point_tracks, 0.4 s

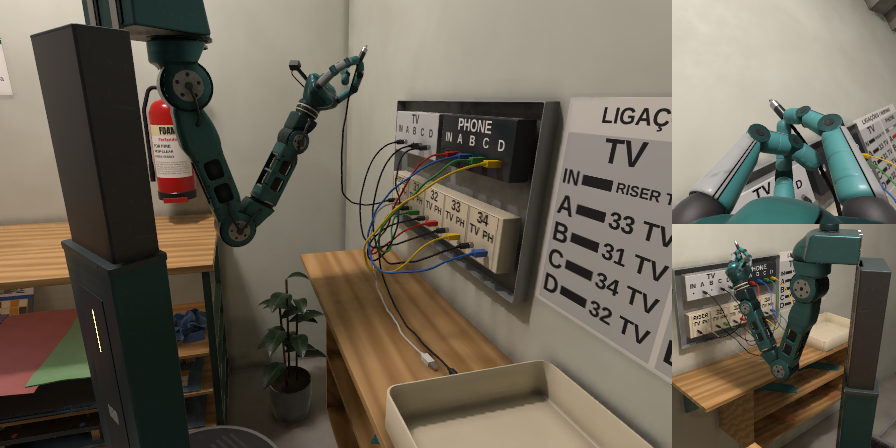R 46 -382 928, 73 -47 -50, 18 83 -52, 15, tips 0 29 105, 7 4 151, -9 5 151. Base. Camera 493, 1 -95 -30
0: (318.5, 93.4, 0.987)
1: (353.1, 56.7, 0.937)
2: (356.2, 65.9, 0.918)
3: (0.000, 0.029, 0.105)
4: (0.007, 0.004, 0.151)
5: (-0.009, 0.005, 0.151)
base: (0.000, 0.000, 0.000)

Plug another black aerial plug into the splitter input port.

0: (316.6, 86.6, 1.012)
1: (352.7, 54.0, 0.966)
2: (354.5, 58.9, 0.955)
4: (-0.004, -0.002, 0.144)
5: (0.002, -0.002, 0.144)
